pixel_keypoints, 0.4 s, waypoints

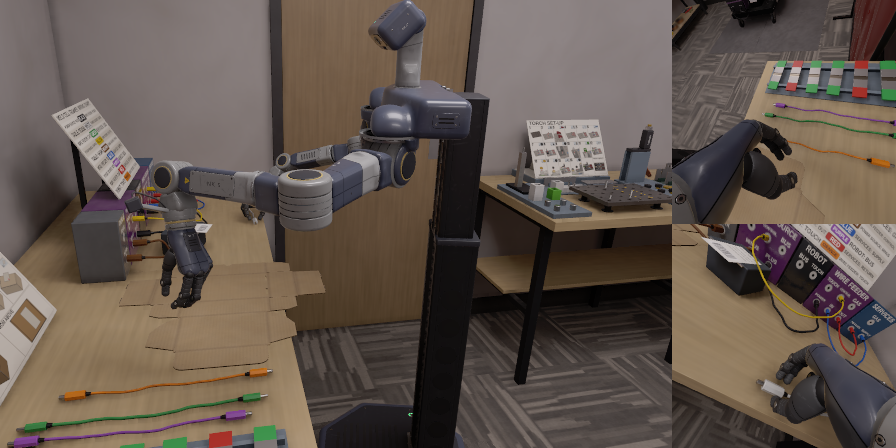R -312 -28 1910, -9 96 27, -98 -3 -19, 24, tips 15 27 125, 23 66 126, 7 67 125, -10 40 66, -21 40 59. L -327 144 996, -41 84 35, -74 -53 40, 24, tips 15 -27 125, 24 -67 125, 6 -67 125, -10 -40 66, -21 -39 59. Base. Camera 667, 2 -94 -35

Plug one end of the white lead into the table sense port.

R420446502423492501415491502t500500500i500501500m500500500r500500499l500500499 L355532500329595501345617499t500500500i500500500m500500499r500500500l500500500 B500500500
